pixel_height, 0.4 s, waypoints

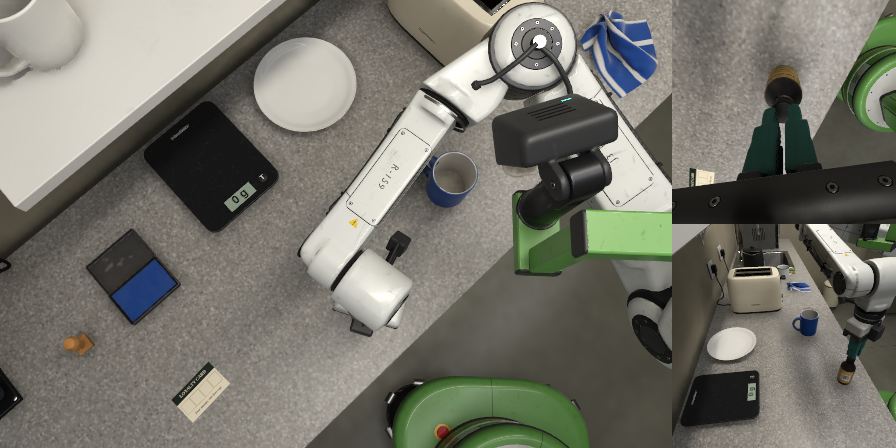R 34 920 81, 0 100 0, 96 0 -29, 10. Camera 1059, -1 97 23, 100 2 0

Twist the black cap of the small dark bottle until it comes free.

R365308118500500500500
